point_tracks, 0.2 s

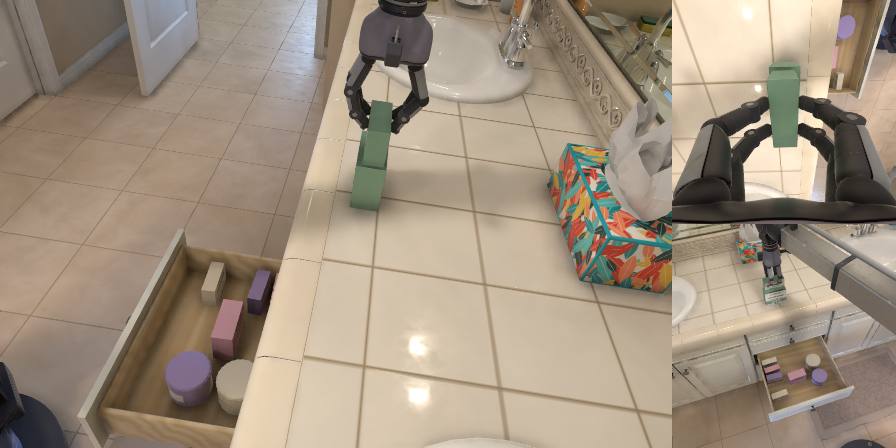R 65 -156 688, -10 73 67, -99 -16 3, 27, tips 18 -21 146, 18 22 146, -18 22 146, -18 -21 146. Camera 930, 10 -73 -67
0: (395.9, 31.3, 0.607)
1: (396.5, 117.1, 0.687)
2: (364.2, 112.1, 0.689)
3: (0.018, -0.021, 0.146)
4: (0.018, 0.022, 0.146)
5: (-0.018, 0.022, 0.146)
6: (-0.018, -0.021, 0.146)

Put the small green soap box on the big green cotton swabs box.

0: (395.9, 31.1, 0.607)
1: (398.2, 117.3, 0.687)
2: (362.3, 111.7, 0.689)
3: (0.018, -0.025, 0.146)
4: (0.018, 0.025, 0.147)
5: (-0.018, 0.025, 0.146)
6: (-0.018, -0.024, 0.147)
